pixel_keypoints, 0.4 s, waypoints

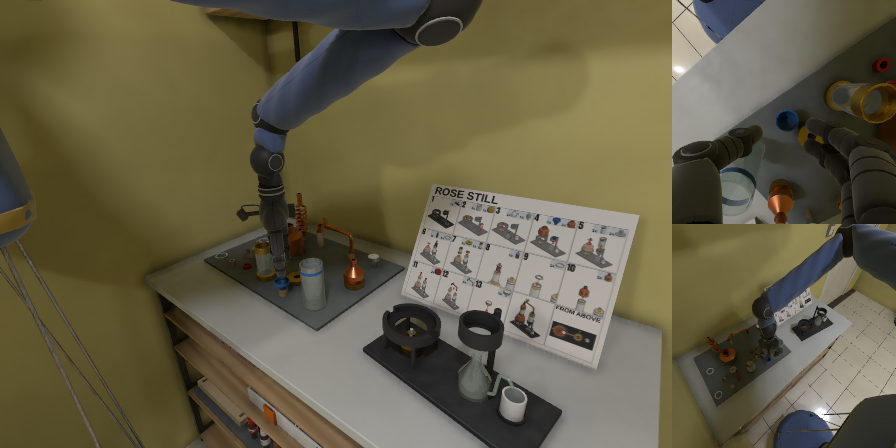R -141 97 893, 5 91 41, -16 -40 90, 55, tips 0 -40 177, 15 38 178, -15 38 178. Base. Camera 535, -5 -92 -38

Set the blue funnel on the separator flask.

R439502515444578511444553517t500500500i500500500m500500500 B500500500
